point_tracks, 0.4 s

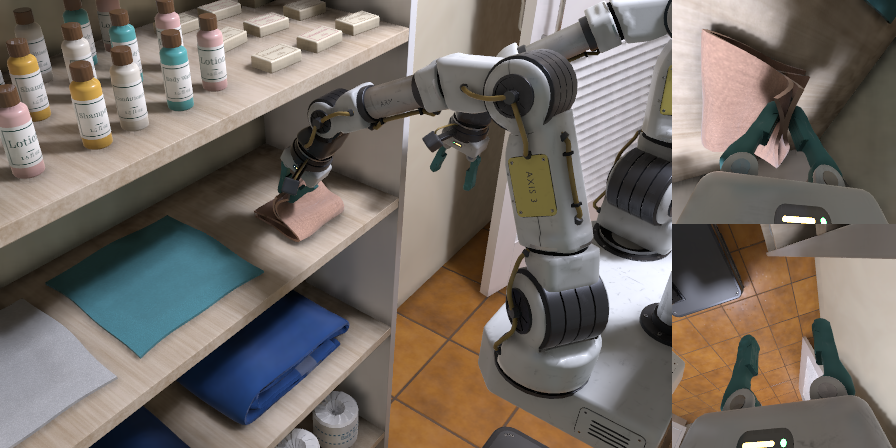R 214 -93 1235, -14 73 67, -77 -51 39, 56. L -79 -57 1156, -40 56 72, -73 -67 12, 4. Camera 1566, 0 -81 -58
0: (470.3, 117.3, 1.155)
1: (469.8, 182.2, 1.220)
2: (434.8, 162.3, 1.250)
10: (315.2, 144.5, 1.069)
11: (283.7, 185.2, 1.158)
12: (294.0, 194.7, 1.155)

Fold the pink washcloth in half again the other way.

0: (470.3, 117.3, 1.155)
1: (469.9, 182.2, 1.220)
2: (434.8, 162.4, 1.249)
10: (306.6, 148.5, 1.086)
11: (277.8, 189.7, 1.174)
12: (286.2, 197.3, 1.171)
